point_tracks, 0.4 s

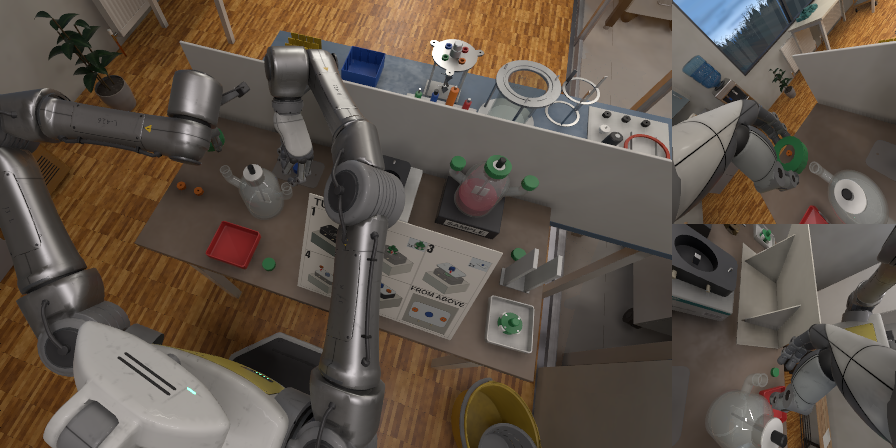R -115 -136 841, -39 44 80, 49 84 -22, 45, tips 14 20 134, 26 81 135, 7 81 135, -11 44 71. L -289 -199 786, 2 41 91, 71 64 -30, 50, tips 13 -16 134, 26 -82 135, 6 -81 135, -11 -47 60. Base. Camera 931, -2 -41 -91
0: (303.5, 134.9, 0.744)
1: (281.6, 156.2, 0.848)
2: (294.0, 177.8, 0.834)
3: (0.014, 0.020, 0.134)
4: (0.026, 0.081, 0.135)
5: (0.007, 0.081, 0.135)
6: (-0.011, 0.044, 0.071)
10: (186.1, 96.1, 0.676)
11: (217.1, 144.2, 0.775)
12: (198.7, 127.0, 0.796)
13: (0.013, -0.016, 0.134)
14: (0.026, -0.082, 0.135)
15: (0.006, -0.081, 0.135)
16: (-0.011, -0.047, 0.060)
base: (0.000, 0.000, 0.000)

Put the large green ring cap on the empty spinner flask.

0: (318.8, 149.3, 0.792)
1: (295.5, 167.2, 0.895)
2: (296.5, 188.2, 0.864)
4: (0.026, 0.081, 0.136)
10: (225.5, 114.8, 0.702)
11: (251.8, 153.6, 0.807)
12: (230.6, 147.4, 0.815)
13: (0.014, -0.044, 0.128)
14: (0.024, -0.068, 0.132)
15: (0.006, -0.069, 0.132)
16: (-0.011, -0.046, 0.060)
